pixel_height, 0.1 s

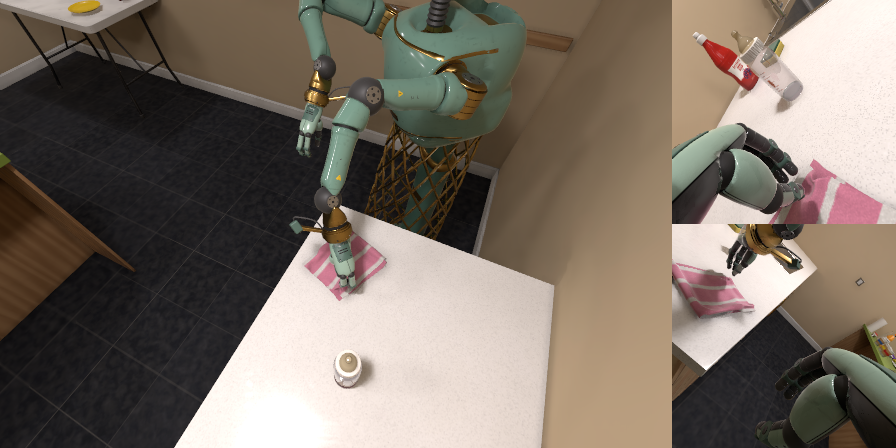R -67 581 662, 0 100 0, -51 0 -86, 36, tips 13 15 104, 18 64 105, 3 64 105. L 11 664 309, -1 100 2, -43 -2 90, 9, tips 13 -30 104, 18 -51 105, 4 -51 105. Camera 714, 0 82 57, 100 0 0

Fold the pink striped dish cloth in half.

R311147133500500500501t499499500i500500500m500500500 L340278049500513500509t500505500i499497500m500497500
